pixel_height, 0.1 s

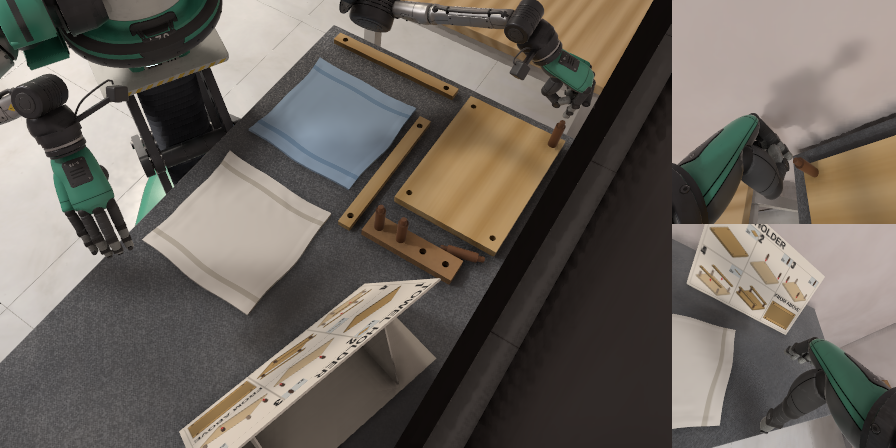R -367 864 528, 0 100 0, 46 0 -89, 96, tips 15 -12 123, 21 106 124, 4 106 125, -13 107 122, -28 104 102. L 461 954 829, 16 99 -7, -91 17 38, 0, tips 21 -44 80, 17 -48 124, 6 -44 74, -10 -40 66, -22 -39 60. Base. Camera 1077, 0 86 51, 100 0 0

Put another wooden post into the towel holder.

R113216213 L565113117t501500500i500501500m500500500r500500500l500500500 B500500500
